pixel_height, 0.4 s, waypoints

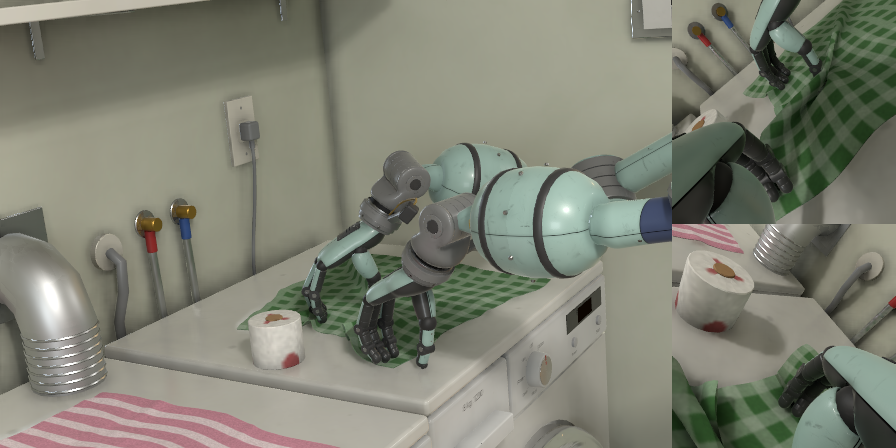R -33 486 1440, 0 100 1, -100 0 4, 61, tips 15 8 124, 21 84 125, 4 84 125, -12 85 122. L 42 485 1246, -1 100 1, 72 1 -70, 37, tips 15 -21 124, 21 -73 126, 4 -73 125, -12 -74 122. Camera 501, -2 24 97, 99 10 0

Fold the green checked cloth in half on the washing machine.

R347313011500500499498t500502500i500500500m501500501r500500500 L404353015500500500499t500500500i500501500m500500500r500500500
